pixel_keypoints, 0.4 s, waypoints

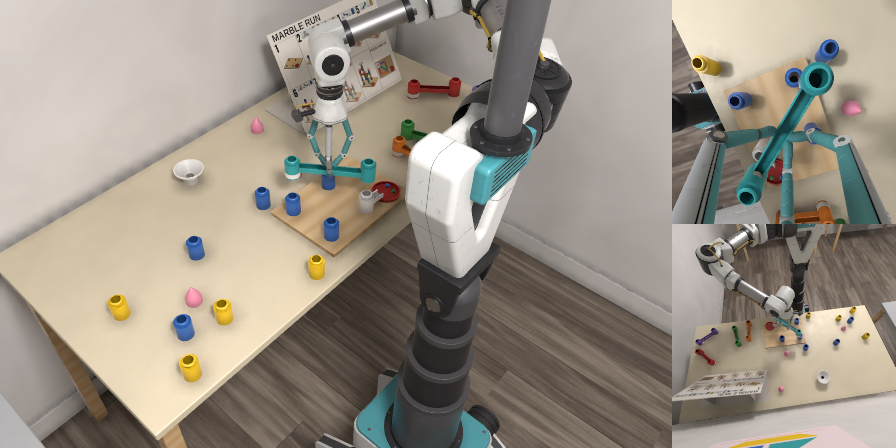R -14 -137 1508, 0 74 67, 6 -67 74, 15, tips 0 -20 200, 6 9 197, -4 10 197. Base. Camera 1873, 0 -70 -71

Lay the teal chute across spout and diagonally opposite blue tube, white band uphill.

R491371504492437507492429500t500520494i489488495m510487495 B500500500
